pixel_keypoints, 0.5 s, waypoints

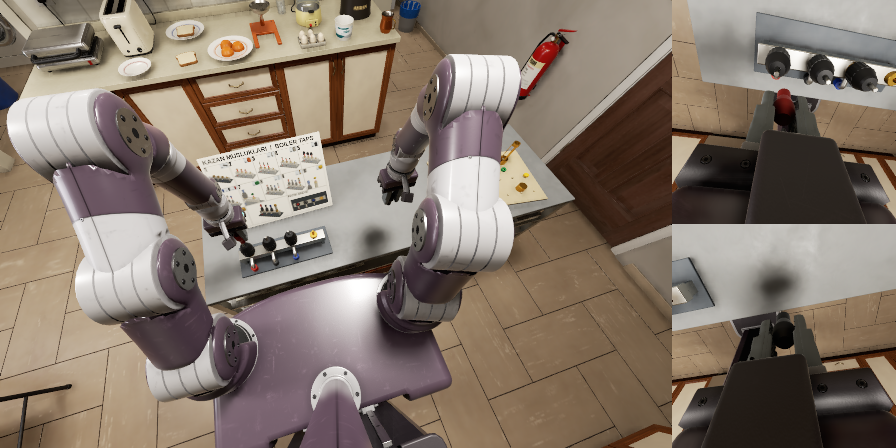R 169 -82 773, 0 46 89, 96 -24 12, 24. L -287 37 737, 1 46 89, 96 -24 12, 24. Base. Camera 1714, 0 -46 -89

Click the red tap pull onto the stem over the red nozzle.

R562422500548462501559457499 L385491535407517530395521531 B500499500
